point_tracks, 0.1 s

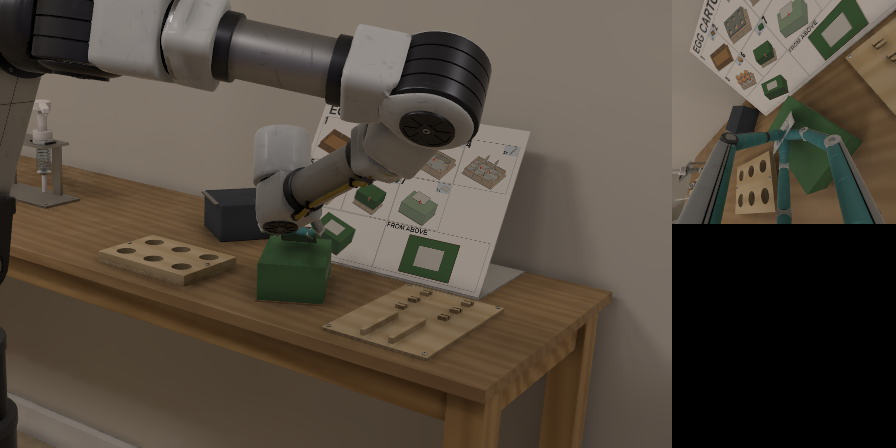R -65 6 1603, 3 33 94, -8 94 -33, 0, tips 0 -6 199, 3 3 200, -5 3 199. Base. Camera 553, 5 -96 -27
0: (290.2, 200.7, 1.489)
1: (295.8, 220.9, 1.606)
2: (294.7, 232.6, 1.599)
3: (0.000, -0.006, 0.199)
4: (0.003, 0.003, 0.200)
5: (-0.005, 0.003, 0.199)
base: (0.000, 0.000, 0.000)

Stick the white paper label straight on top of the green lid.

0: (289.9, 207.1, 1.490)
1: (295.8, 222.9, 1.609)
2: (293.9, 242.5, 1.598)
3: (0.000, 0.009, 0.194)
4: (-0.015, -0.008, 0.191)
5: (0.012, -0.007, 0.191)
